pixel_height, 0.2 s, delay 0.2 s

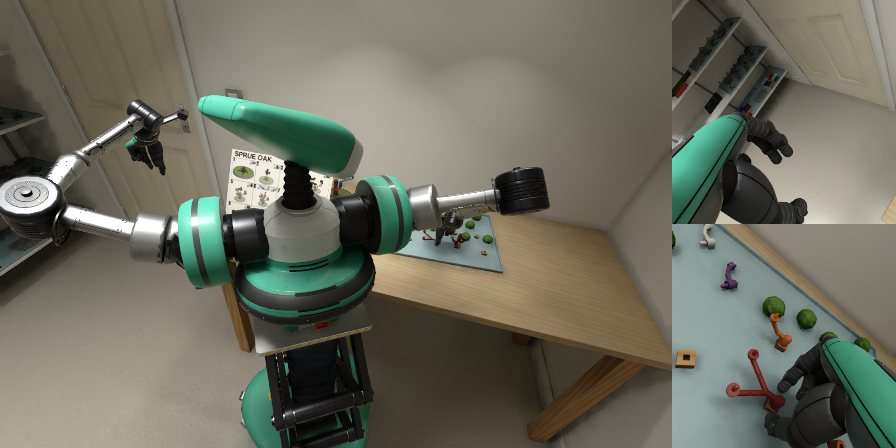R 416 804 902, 0 100 0, 29 0 96, 13, tips 15 27 125, 15 66 126, 7 43 74, -10 41 66, -21 39 60. L -541 504 872, 0 100 0, 74 0 -67, 45, tips 15 -16 124, 24 -76 125, 6 -77 125, -10 -40 66, -21 -39 59. Base. Camera 835, 2 63 77, 100 -3 0

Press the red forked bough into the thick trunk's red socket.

R437239031500500500487t500509500i501487500m500500500r500500500l500500500 L156166331500500500501t500500500i500500500r500500500l500500500 B500500500
